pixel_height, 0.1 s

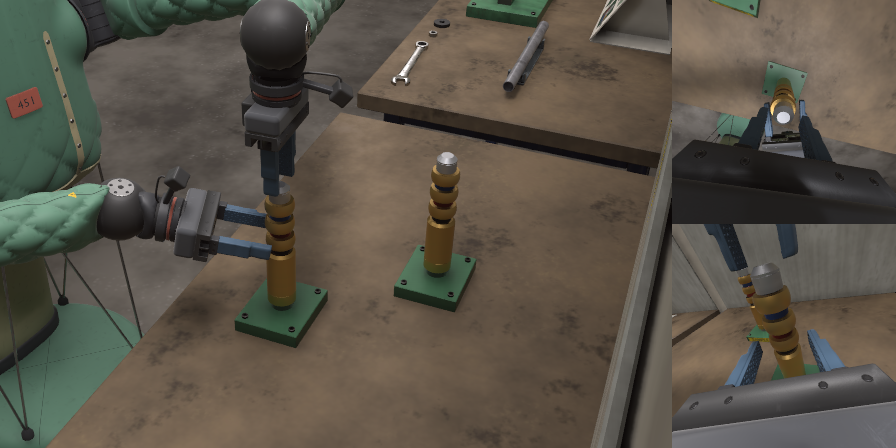R -90 766 1077, 98 19 -3, -3 0 -100, 64. L -67 666 1076, 0 100 0, -33 0 -94, 44. Camera 914, 1 57 82, 100 -2 0

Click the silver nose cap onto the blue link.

R232228157500500500500 L277146294500500500500
